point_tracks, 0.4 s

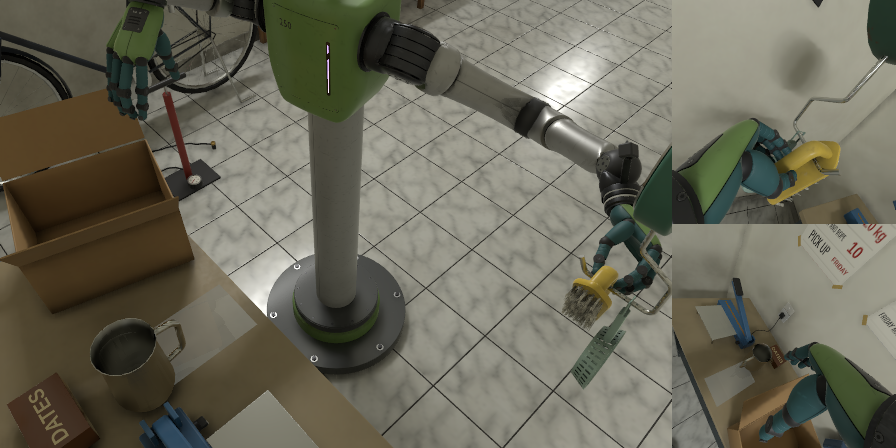R -298 -220 920, 0 66 75, -31 71 -63, 96, tips 15 -12 123, 21 106 124, 4 106 125, -13 107 122, -28 104 102. L 444 86 891, -68 71 -18, -68 -51 53, 21, tips 15 -27 124, 21 -63 126, 4 -63 125, -13 -62 121, -27 -60 109. Camera 1081, 0 -66 -75
0: (136.9, 23.9, 0.830)
1: (173.6, 72.4, 0.956)
2: (137.7, 111.4, 0.883)
3: (0.015, -0.012, 0.123)
4: (0.021, 0.106, 0.124)
5: (0.004, 0.106, 0.125)
6: (-0.013, 0.107, 0.122)
7: (-0.028, 0.104, 0.102)
10: (652.2, 223.3, 0.912)
11: (597.6, 269.1, 0.902)
12: (621.6, 283.4, 0.880)
13: (0.015, -0.027, 0.124)
14: (0.021, -0.063, 0.126)
15: (0.004, -0.063, 0.125)
16: (-0.013, -0.062, 0.121)
17: (-0.027, -0.060, 0.109)

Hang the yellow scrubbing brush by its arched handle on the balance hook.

0: (134.2, 23.2, 0.836)
1: (171.6, 71.6, 0.962)
2: (134.6, 110.0, 0.889)
10: (651.9, 223.7, 0.914)
11: (601.8, 272.0, 0.899)
12: (617.0, 281.1, 0.885)
13: (0.015, -0.032, 0.123)
14: (0.021, -0.059, 0.125)
15: (0.004, -0.062, 0.124)
16: (-0.012, -0.061, 0.121)
